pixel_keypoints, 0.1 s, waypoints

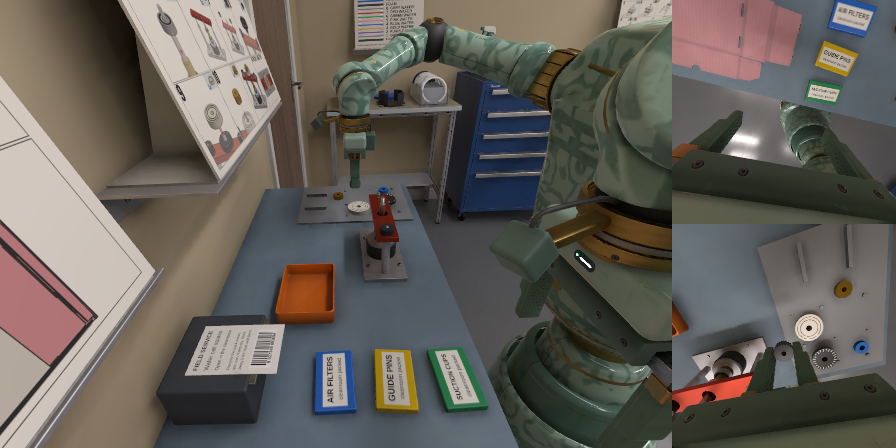R 46 -105 765, 4 85 53, 5 -53 85, 25. L 194 114 268, 5 85 53, -1 -53 85, 110. Base. Camera 434, -4 -85 -53

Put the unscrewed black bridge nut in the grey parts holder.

R498385620499455619502447603 L788526504 B500500500
